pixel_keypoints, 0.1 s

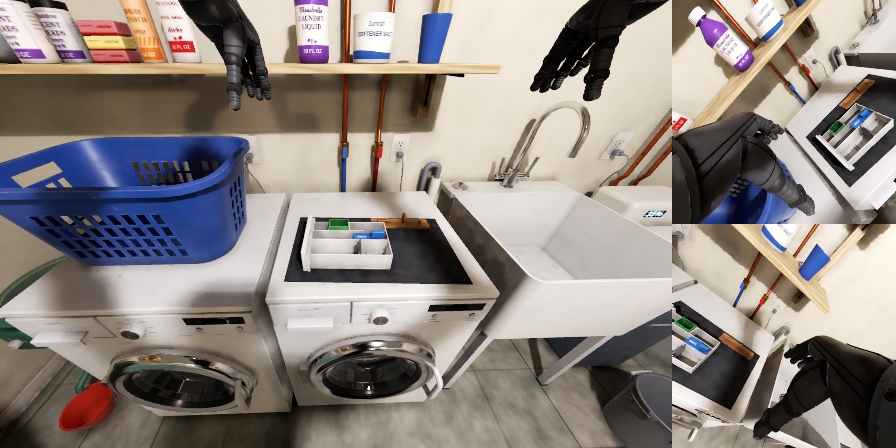R 297 -179 293, 0 81 59, 13 -59 80, 81, tips 13 -10 103, 18 89 104, 3 90 105, -11 90 102, -24 88 86. L -122 -184 323, 0 81 59, -13 59 -80, 81, tips 13 10 103, 18 -89 104, 3 -90 105, -11 -90 102, -24 -88 86. Base. Camera 480, 0 -81 -59

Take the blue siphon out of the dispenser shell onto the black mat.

R797111500755301501701290501 L392135500399317500429303500 B549472510
